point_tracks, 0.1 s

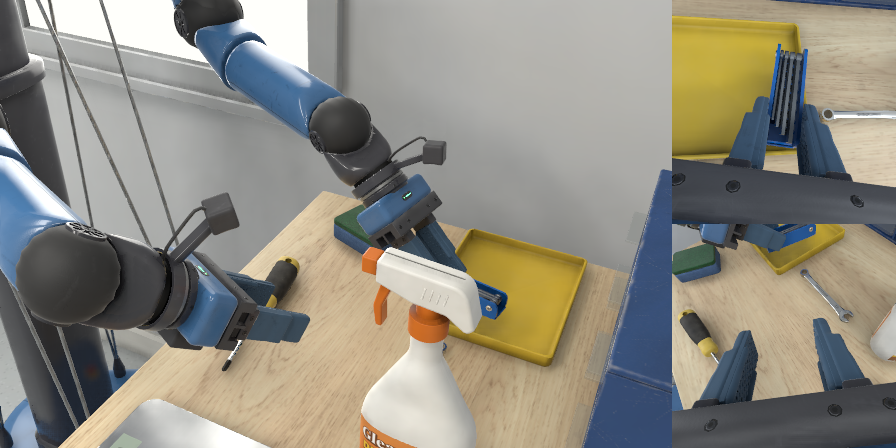R -60 86 709, 65 21 73, 60 44 -66, 52. L 134 63 878, 58 82 0, -61 43 -66, 28. Camera 598, 1 -83 -55
0: (177.2, 292.3, 0.621)
1: (255.7, 291.1, 0.733)
2: (295.5, 328.9, 0.685)
10: (387.6, 195.0, 0.878)
11: (433.9, 284.2, 0.862)
12: (454.0, 265.3, 0.894)

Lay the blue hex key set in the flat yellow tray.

0: (177.5, 292.6, 0.621)
1: (256.0, 291.3, 0.733)
2: (295.8, 329.1, 0.685)
10: (411.7, 192.7, 0.888)
11: (466.2, 273.2, 0.885)
12: (473.1, 265.2, 0.899)
